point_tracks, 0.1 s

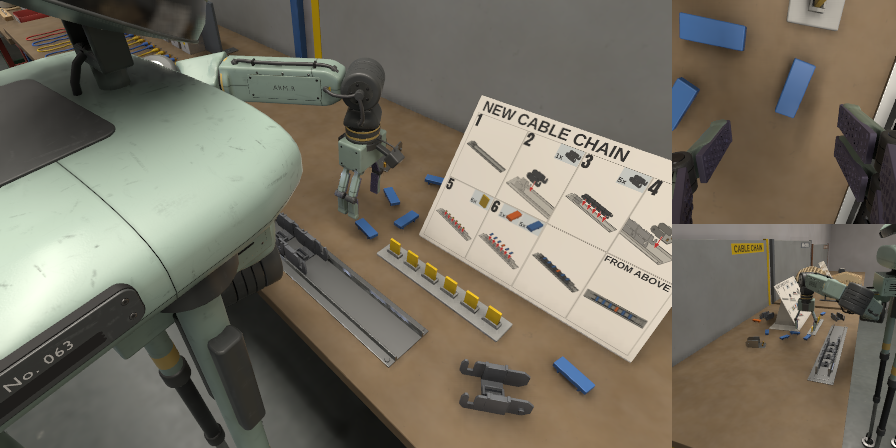R 54 -54 890, 3 73 68, -63 54 -56, 80. Base. Camera 643, -4 -74 -67
0: (361.6, 147.1, 0.809)
1: (375.2, 184.7, 0.918)
2: (346.1, 209.5, 0.863)
base: (0.000, 0.000, 0.000)

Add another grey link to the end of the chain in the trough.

0: (361.0, 147.0, 0.809)
1: (374.7, 184.5, 0.918)
2: (345.6, 209.4, 0.862)
base: (0.029, -0.022, 0.031)
